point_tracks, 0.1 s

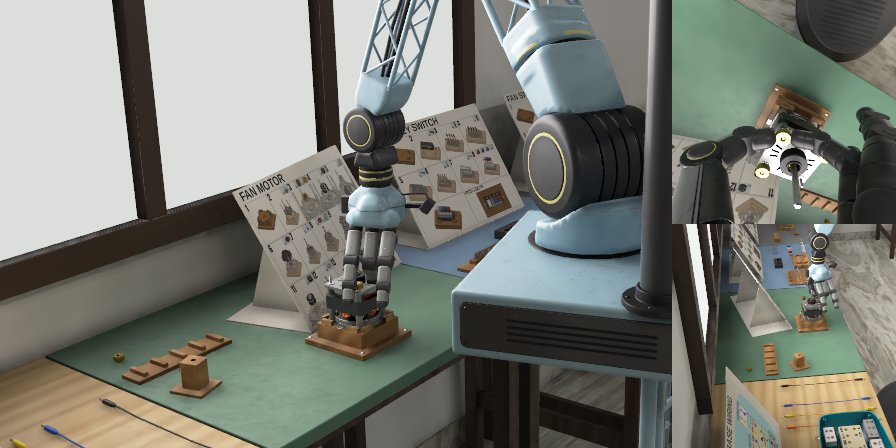R 80 97 1787, 5 96 29, -29 29 -91, 16, tips 0 -22 158, 30 102 173, 0 17 160, -30 101 174. Base. Camera 1524, -6 -96 -29
0: (376.6, 212.9, 1.753)
1: (381.5, 273.5, 1.803)
2: (376.6, 280.1, 1.771)
3: (0.000, -0.022, 0.158)
4: (0.030, 0.102, 0.173)
5: (0.000, 0.017, 0.160)
6: (-0.030, 0.101, 0.174)
base: (0.000, 0.000, 0.000)

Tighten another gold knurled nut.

0: (376.9, 212.8, 1.752)
1: (382.0, 273.1, 1.804)
2: (376.7, 280.4, 1.769)
3: (0.000, -0.024, 0.157)
4: (0.030, 0.105, 0.171)
5: (0.000, 0.019, 0.159)
6: (-0.030, 0.102, 0.173)
